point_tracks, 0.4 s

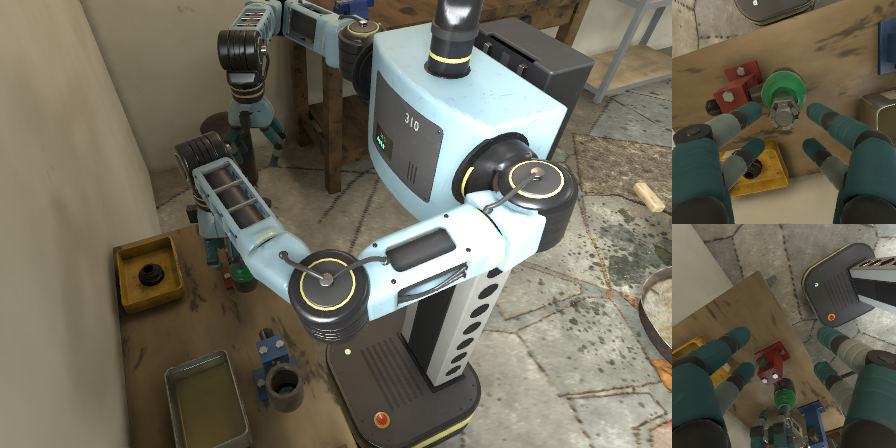R -163 -147 903, 0 69 72, 99 7 -7, 56, tips 19 -36 131, 19 36 131, -19 37 131, -19 -36 131. L -201 53 811, 0 69 72, 12 72 -69, 37, tips 19 27 131, 19 -27 131, -19 -26 131, -19 26 131. Base. Camera 778, 0 -69 -72
0: (248.7, 101.7, 0.816)
1: (239.5, 151.9, 0.906)
2: (274.9, 154.0, 0.900)
3: (0.019, -0.036, 0.131)
4: (0.019, 0.036, 0.131)
5: (-0.019, 0.037, 0.131)
6: (-0.019, -0.036, 0.131)
10: (215.3, 205.6, 0.724)
11: (227.5, 263.3, 0.791)
12: (229.0, 240.1, 0.830)
13: (0.019, 0.027, 0.131)
14: (0.019, -0.027, 0.131)
15: (-0.019, -0.026, 0.131)
16: (-0.019, 0.026, 0.131)
base: (0.000, 0.000, 0.000)

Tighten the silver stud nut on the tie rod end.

0: (248.7, 101.7, 0.816)
1: (239.4, 151.9, 0.906)
2: (275.0, 154.1, 0.900)
5: (-0.019, 0.036, 0.131)
10: (215.5, 206.9, 0.723)
11: (230.4, 264.1, 0.791)
12: (226.9, 241.7, 0.829)
13: (0.019, 0.027, 0.130)
